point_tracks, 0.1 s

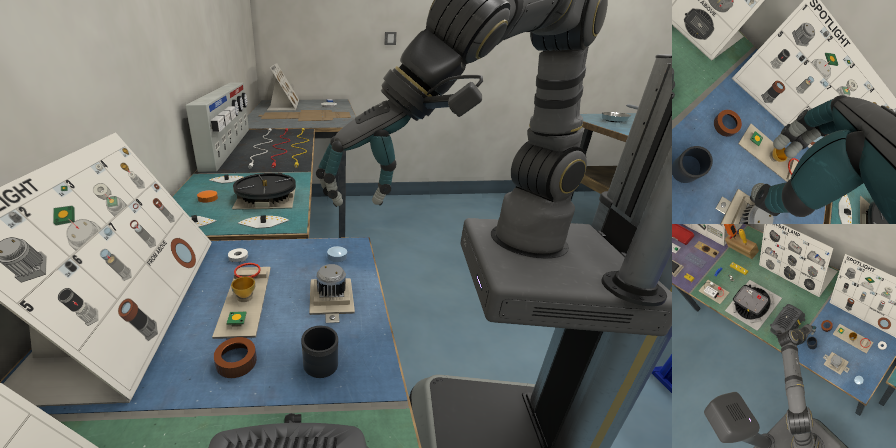R 28 -35 452, 1 89 46, -100 -2 6, 37, tips 13 16 104, 18 64 105, 3 67 105. Base. Camera 1256, 0 -89 -45
0: (359.3, 92.9, 0.397)
1: (380.6, 195.3, 0.451)
2: (334.6, 194.7, 0.454)
3: (0.013, 0.016, 0.104)
4: (0.018, 0.064, 0.105)
5: (0.003, 0.067, 0.105)
base: (0.000, 0.000, 0.000)

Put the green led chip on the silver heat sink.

0: (308.2, 113.6, 0.422)
1: (335.5, 208.5, 0.476)
2: (288.4, 208.0, 0.478)
3: (0.012, 0.012, 0.104)
4: (0.018, 0.067, 0.105)
